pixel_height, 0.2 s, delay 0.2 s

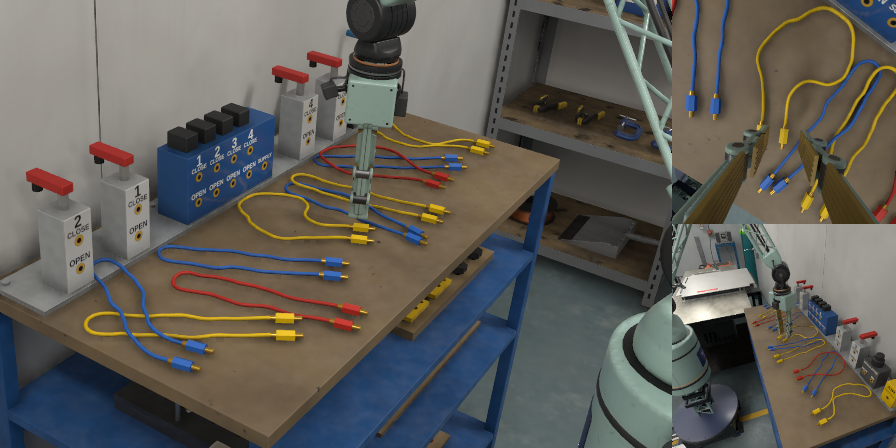R 108 756 1469, 0 100 0, 8 0 100, 49. Base. Camera 823, 4 48 87, 100 -9 0

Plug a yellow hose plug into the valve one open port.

R357212036500500500479 B500500500
